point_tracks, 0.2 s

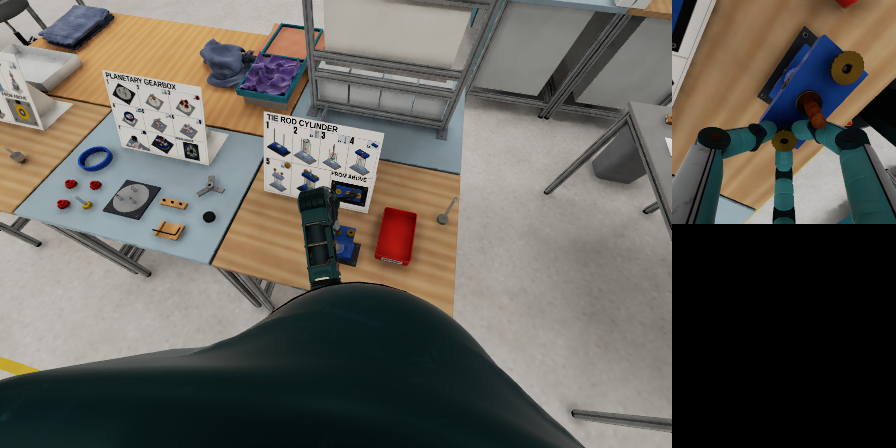R -36 7 873, 1 50 87, -15 86 -49, 19, tips 0 -17 151, 16 9 151, -15 9 151. Base. Camera 1720, 0 -50 -87
0: (321.5, 203.8, 0.769)
1: (324.3, 220.0, 0.883)
2: (322.2, 230.9, 0.864)
3: (0.000, -0.017, 0.151)
4: (0.016, 0.009, 0.151)
5: (-0.015, 0.009, 0.151)
base: (0.000, 0.000, 0.000)

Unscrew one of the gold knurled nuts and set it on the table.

0: (321.5, 203.4, 0.766)
1: (323.9, 221.4, 0.877)
2: (322.5, 228.6, 0.865)
3: (0.000, -0.014, 0.150)
4: (0.012, 0.006, 0.149)
5: (-0.011, 0.006, 0.149)
